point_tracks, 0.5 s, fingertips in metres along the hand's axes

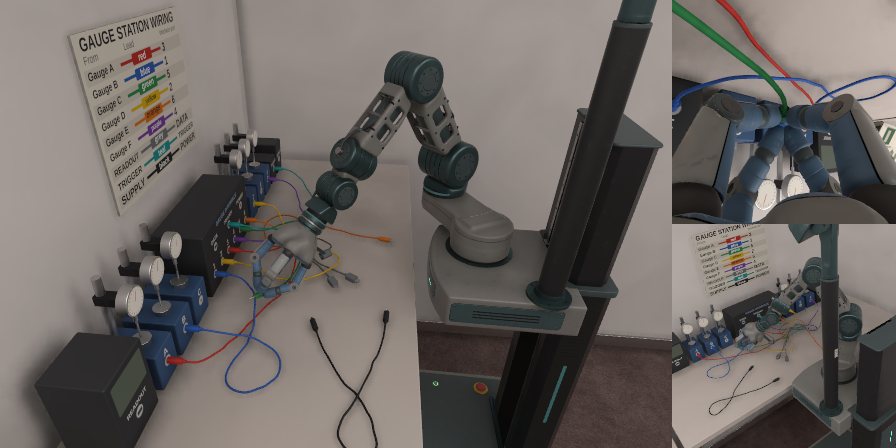R -157 135 983, -61 79 -1, 2 0 -100, 7, tips 0 -17 155, 16 0 155, 0 9 152, -9 0 152. Base. Camera 1566, 0 -85 -52
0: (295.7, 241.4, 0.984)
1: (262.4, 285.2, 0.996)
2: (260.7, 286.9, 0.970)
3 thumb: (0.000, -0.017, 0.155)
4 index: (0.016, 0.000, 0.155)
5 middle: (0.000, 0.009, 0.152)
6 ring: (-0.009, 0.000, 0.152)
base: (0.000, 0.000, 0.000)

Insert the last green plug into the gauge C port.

0: (277.0, 264.8, 0.934)
1: (240.4, 296.9, 0.981)
2: (234.4, 297.7, 0.962)
3 thumb: (0.000, -0.002, 0.148)
4 index: (-0.005, 0.000, 0.142)
5 middle: (0.000, -0.005, 0.143)
6 ring: (0.006, 0.000, 0.143)
